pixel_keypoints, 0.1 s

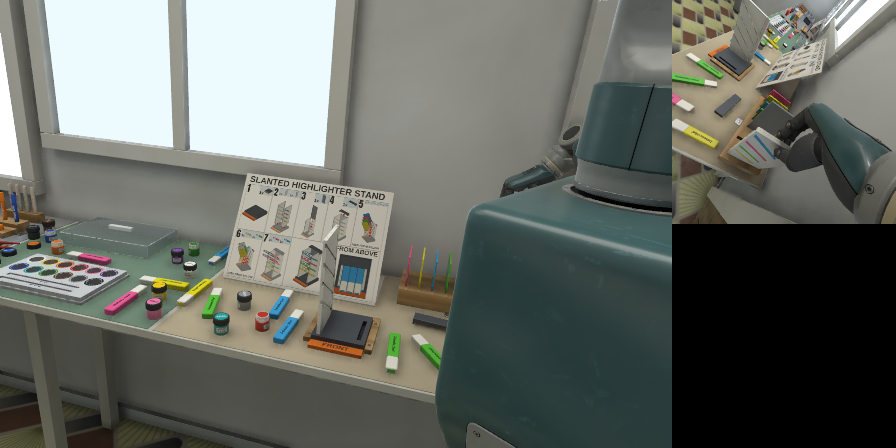R 433 -12 1063, -9 94 32, -97 -16 19, 1, tips 15 36 124, 24 52 126, 6 52 124, -10 41 58, -22 41 52. Base. Camera 542, 8 -95 -32

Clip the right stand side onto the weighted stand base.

R687393475680469471674468470t508548468i492474485m498479486r500501498l500500499 B500500500
